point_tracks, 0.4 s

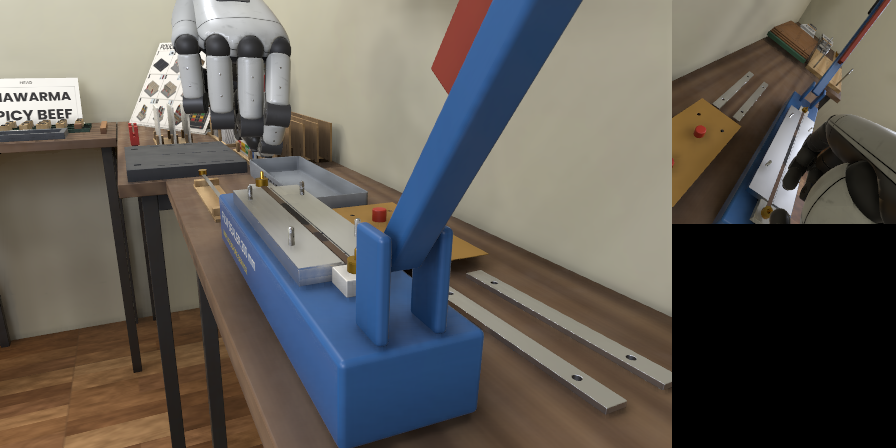R -84 -74 551, 0 95 30, 38 28 -88, 12, tips 24 42 155, 25 90 156, 9 62 106, -14 57 94, -30 55 85. Base. Camera 205, 0 -95 -31
0: (252.0, 38.2, 0.515)
1: (254.5, 153.0, 0.566)
2: (261.7, 157.8, 0.537)
3: (0.024, 0.042, 0.155)
4: (0.025, 0.090, 0.156)
5: (0.009, 0.062, 0.106)
6: (-0.014, 0.057, 0.094)
7: (-0.030, 0.055, 0.085)
base: (0.000, 0.000, 0.000)

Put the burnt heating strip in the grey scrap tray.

0: (252.1, 48.6, 0.519)
1: (254.0, 161.6, 0.570)
2: (260.9, 166.8, 0.541)
3: (0.024, 0.043, 0.154)
5: (0.008, 0.062, 0.106)
6: (-0.015, 0.057, 0.094)
